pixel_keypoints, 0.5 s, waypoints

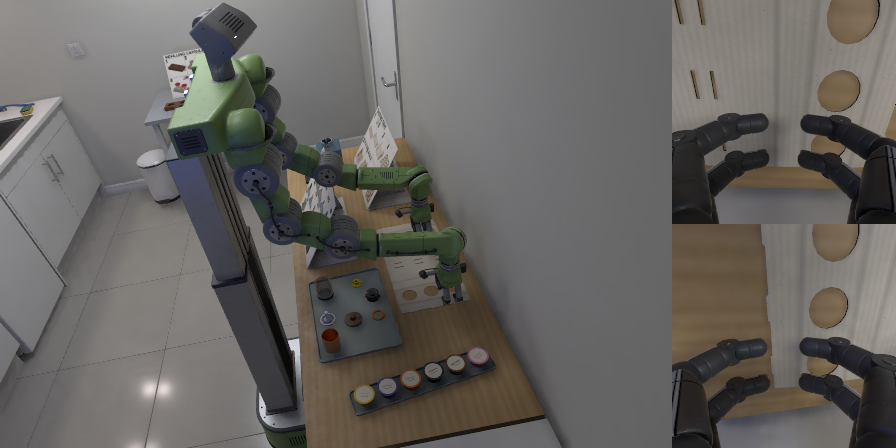R 358 223 1519, 14 68 72, -14 -71 69, 26, tips 18 -21 131, 18 21 131, -18 21 131, -18 -21 130. L 318 42 1759, 15 77 62, -12 -61 79, 26, tips 18 21 131, 18 -21 131, -18 -21 131, -18 21 131. Base. Camera 1203, -15 -78 -61

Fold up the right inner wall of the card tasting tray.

R610568500611608502607595498t500500500i500500500m500500500r500500500 L582478501582512498585521503t500500499i500500500m500500500r500500500 B500500500
